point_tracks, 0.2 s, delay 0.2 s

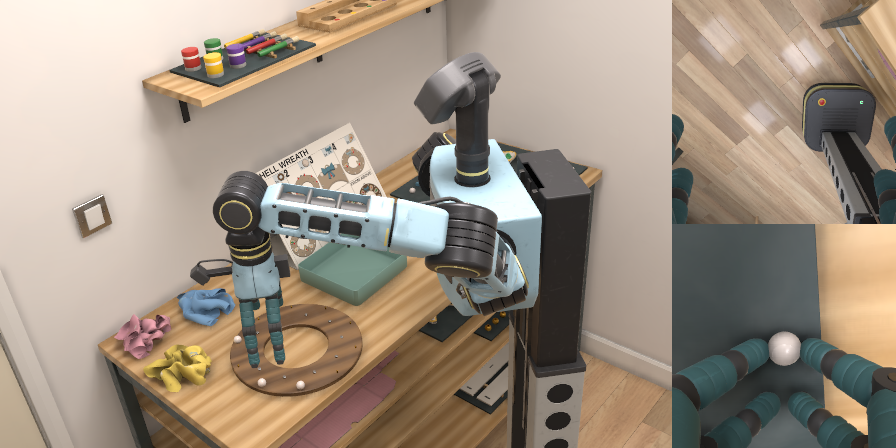R 428 -30 2276, 1 79 62, -77 40 -50, 16, tips 19 -16 132, 19 17 132, -19 10 131, -19 -10 131. L -105 156 1134, 10 84 53, -8 -52 85, 112, tips 19 66 131, 19 -66 131, -19 -66 131, -19 66 131. Base. Camera 1242, -10 -84 -53
0: (480.3, 180.8, 2.202)
1: (480.0, 210.9, 2.285)
2: (471.9, 215.6, 2.267)
3: (0.019, -0.016, 0.132)
4: (0.019, 0.017, 0.132)
5: (-0.019, 0.010, 0.131)
6: (-0.019, -0.010, 0.131)
10: (252.7, 261.6, 1.071)
11: (265.4, 300.0, 1.190)
12: (265.7, 355.7, 1.078)
13: (0.019, 0.066, 0.131)
14: (0.019, -0.066, 0.131)
15: (-0.019, -0.066, 0.131)
16: (-0.019, 0.066, 0.131)
base: (0.000, 0.000, 0.000)

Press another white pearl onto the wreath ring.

0: (480.1, 177.0, 2.194)
1: (478.1, 208.3, 2.273)
2: (473.5, 211.0, 2.263)
3: (0.019, -0.013, 0.130)
4: (0.019, 0.012, 0.130)
5: (-0.019, 0.006, 0.129)
6: (-0.019, -0.006, 0.129)
10: (252.6, 261.6, 1.071)
11: (265.4, 300.0, 1.190)
12: (265.7, 355.6, 1.078)
